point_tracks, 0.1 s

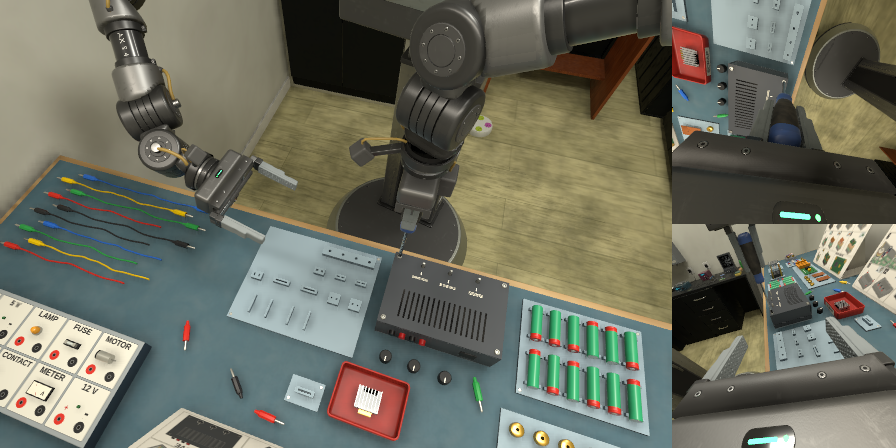R -106 -26 666, 89 45 0, -40 79 -47, 110. L 118 -17 602, 2 53 85, 30 -81 50, 29. Base. Camera 719, -2 -53 -85
0: (211.9, 176.6, 0.666)
1: (290.8, 180.5, 0.697)
2: (255.2, 238.2, 0.635)
10: (424.1, 160.7, 0.500)
11: (413.4, 199.7, 0.614)
12: (407.1, 224.8, 0.590)
base: (0.000, 0.000, 0.000)

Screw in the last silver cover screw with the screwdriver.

0: (211.8, 176.7, 0.666)
1: (290.8, 180.6, 0.697)
2: (255.2, 238.4, 0.635)
10: (423.9, 161.5, 0.501)
11: (412.7, 207.4, 0.608)
12: (407.3, 216.8, 0.599)
